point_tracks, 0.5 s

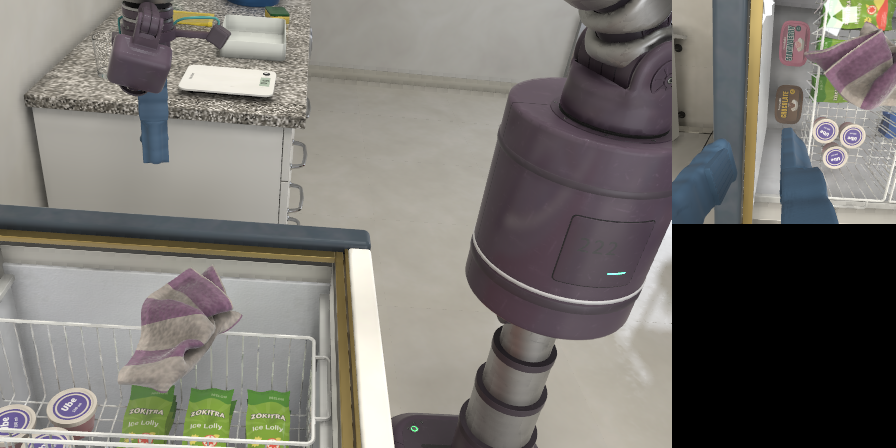R -261 -103 920, -9 85 51, 27 52 -81, 44. Camera 1462, 10 -84 -53
0: (150.2, 71.2, 0.858)
1: (153.8, 142.8, 0.946)
2: (155.6, 161.8, 0.894)

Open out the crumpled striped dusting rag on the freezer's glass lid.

0: (142.6, 132.2, 0.814)
1: (161.9, 204.6, 0.899)
2: (126.4, 221.4, 0.850)
